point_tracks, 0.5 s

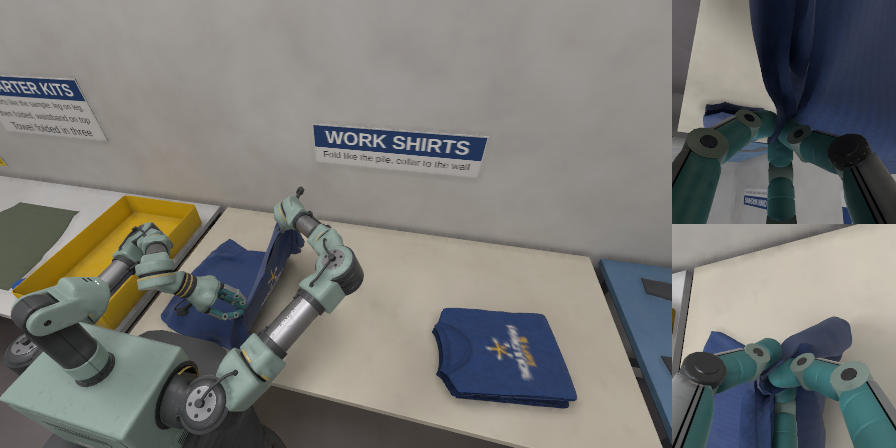R -170 -19 1212, -17 6 98, 58 81 5, 8, tips 0 -11 148, -7 1 137, -16 9 148. L -263 224 942, 65 45 61, -58 -22 78, 0, tips 0 3 147, 12 -6 149, -5 -6 148. Base. Camera 1045, -4 -75 -66
0: (288.1, 214.7, 1.094)
1: (284.5, 214.4, 1.212)
2: (289.2, 220.9, 1.213)
3: (0.000, -0.011, 0.148)
4: (-0.007, 0.001, 0.137)
5: (-0.016, 0.009, 0.148)
10: (199.9, 290.3, 0.869)
11: (237.6, 303.4, 0.950)
12: (240.2, 306.3, 0.935)
13: (0.000, 0.003, 0.147)
14: (0.012, -0.006, 0.149)
15: (-0.005, -0.006, 0.148)
base: (0.000, 0.000, 0.000)

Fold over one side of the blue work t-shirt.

0: (310.1, 228.8, 1.127)
1: (306.6, 233.1, 1.244)
2: (310.0, 237.4, 1.243)
3: (0.000, 0.000, 0.143)
4: (-0.007, -0.004, 0.136)
5: (-0.006, 0.003, 0.143)
10: (232.7, 309.6, 0.907)
11: (264.0, 320.2, 0.998)
12: (272.5, 328.9, 0.949)
13: (0.000, -0.024, 0.127)
14: (-0.025, 0.015, 0.118)
15: (0.027, 0.016, 0.116)
